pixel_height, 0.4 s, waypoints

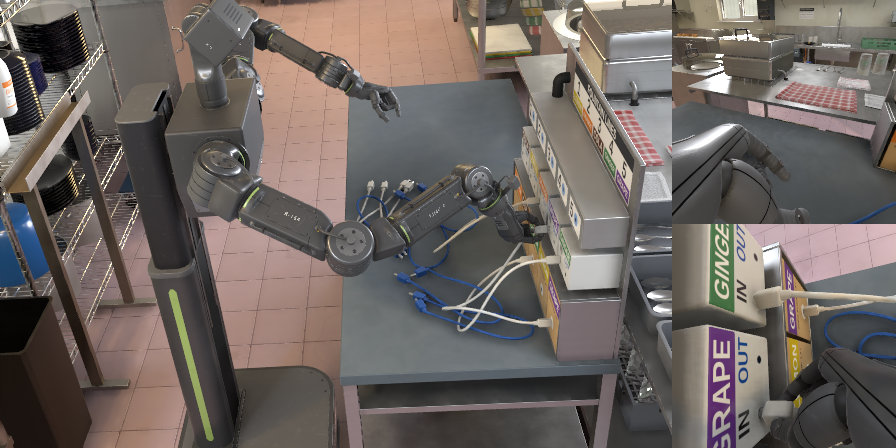R 351 979 1404, 84 35 41, -7 82 -57, 1, tips 9 33 103, 13 55 105, 5 37 53, -9 36 47, -18 35 43. L 68 949 1939, 41 76 -50, -78 0 -63, 17, tips 13 -19 104, 13 -60 105, 5 -37 62, -8 -34 56, -18 -33 50. Base. Camera 1178, -5 55 83, 100 9 0

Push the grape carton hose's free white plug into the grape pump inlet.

R545224201500500499499t509535477i509458474m500500500r500499501l500500500 L391115229500500500500t500500500i500501500m500500500r500500500l500500501 B500500500
